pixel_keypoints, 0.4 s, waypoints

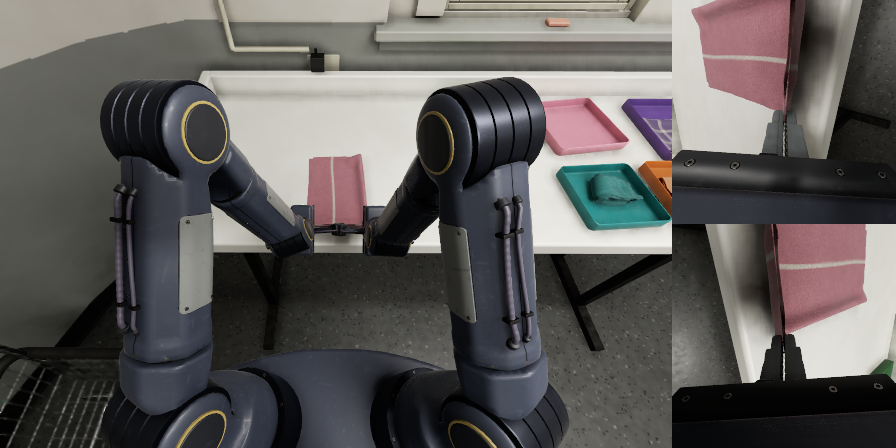R 79 4 817, -9 -10 99, 1 -99 -10, 2. L -67 3 820, 9 -9 99, -1 100 10, 2. Base. Head 0 56. Camera 748, 0 -56 -83

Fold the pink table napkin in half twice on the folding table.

R539470490529486489530478494 L463467491473485489473477494 E500500
